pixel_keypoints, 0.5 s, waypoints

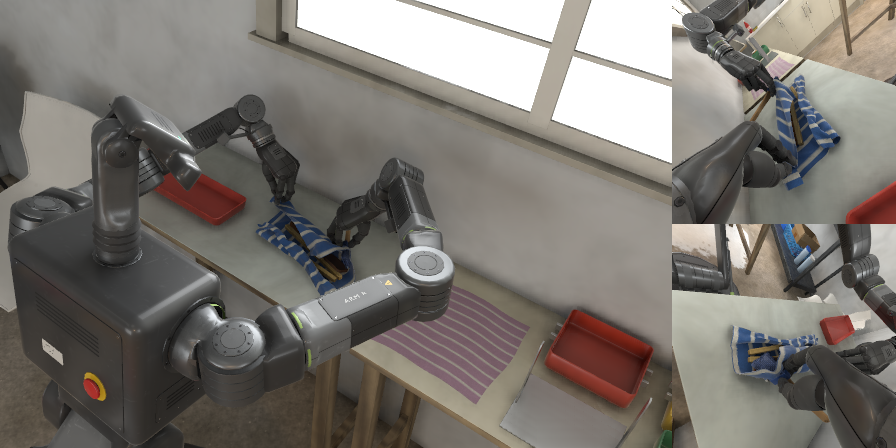R 44 44 1377, 8 63 77, -100 2 9, 7, tips 19 57 118, 24 76 128, 9 81 126, -10 42 56, -22 42 51. L -142 -67 1504, -2 79 61, -76 -41 51, 0, tips 13 -45 124, 25 -51 126, 7 -54 127, -10 -43 56, -22 -42 51. Base. Camera 1757, 7 -77 -64

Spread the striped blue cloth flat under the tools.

R516477500523527500514528500t506518487i498481497m499500501r500500500l501499500 L440397501439456501445461501t507462477i492523488m496524485r500500500l501501501 B500500500
